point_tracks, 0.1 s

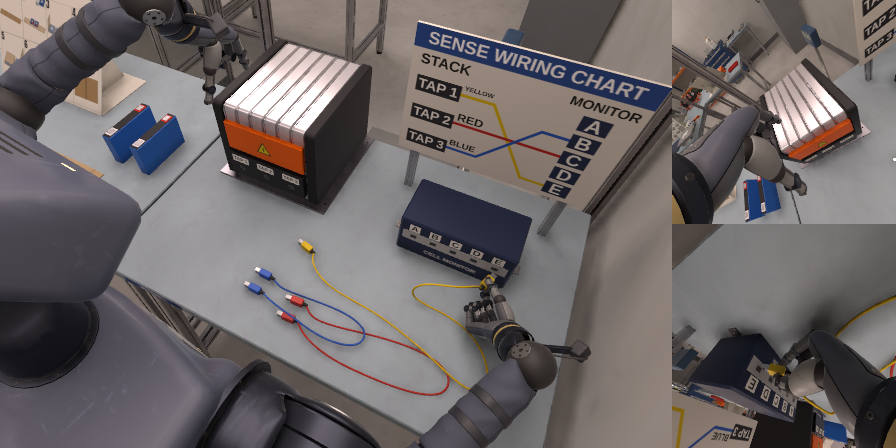R 305 127 882, -5 -80 60, -6 60 80, 3, tips 16 34 124, 16 59 125, 7 45 62, -10 43 56, -22 42 51. L -201 -268 812, -1 60 80, -46 71 -53, 72, tips 15 12 123, 16 -105 124, 6 -44 75, -10 -40 66, -22 -39 60. Base. Camera 1692, 1 -60 -80
0: (501.9, 343.0, 0.810)
1: (487.3, 283.1, 0.873)
2: (483.6, 288.5, 0.891)
3: (0.016, 0.034, 0.124)
4: (0.016, 0.059, 0.125)
5: (0.007, 0.045, 0.062)
6: (-0.010, 0.043, 0.056)
7: (-0.022, 0.042, 0.051)
10: (212.8, 16.5, 0.715)
11: (211.9, 93.1, 0.787)
12: (241.1, 66.6, 0.836)
13: (0.015, 0.012, 0.123)
14: (0.016, -0.105, 0.124)
15: (0.006, -0.044, 0.075)
16: (-0.010, -0.040, 0.066)
17: (-0.022, -0.039, 0.060)
base: (0.000, 0.000, 0.000)

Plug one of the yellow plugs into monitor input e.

0: (501.8, 343.0, 0.810)
1: (487.0, 283.4, 0.874)
2: (483.6, 288.1, 0.890)
3: (0.017, 0.040, 0.123)
4: (0.017, 0.054, 0.124)
5: (0.007, 0.044, 0.065)
6: (-0.011, 0.042, 0.057)
7: (-0.022, 0.041, 0.052)
10: (212.8, 16.4, 0.716)
11: (211.9, 93.0, 0.787)
12: (241.0, 66.6, 0.837)
14: (0.016, -0.106, 0.124)
15: (0.007, -0.043, 0.075)
17: (-0.021, -0.039, 0.060)
base: (0.000, 0.000, 0.001)
